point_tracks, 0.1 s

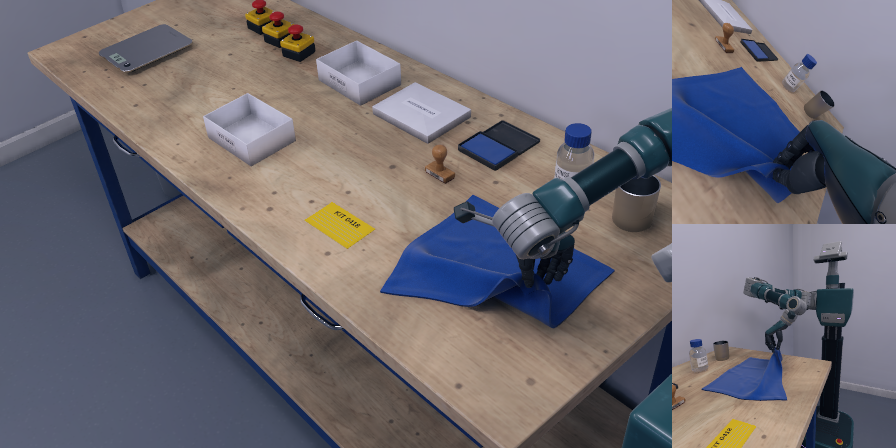R 323 82 1313, 8 75 66, 52 -60 61, 1, tips 14 34 125, 21 49 125, 3 52 126, -12 47 122, -28 49 109. Camera 1937, -10 -75 -65
0: (536.8, 218.1, 1.234)
1: (528.5, 277.1, 1.306)
2: (533.2, 269.0, 1.319)
3: (0.014, 0.034, 0.125)
4: (0.021, 0.049, 0.125)
5: (0.003, 0.052, 0.126)
6: (-0.012, 0.047, 0.122)
7: (-0.028, 0.049, 0.109)

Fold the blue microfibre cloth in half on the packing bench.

0: (543.0, 212.7, 1.238)
1: (533.8, 271.2, 1.312)
2: (539.0, 263.9, 1.323)
3: (0.017, 0.054, 0.118)
4: (0.020, 0.040, 0.122)
5: (0.004, 0.046, 0.123)
7: (-0.027, 0.049, 0.109)
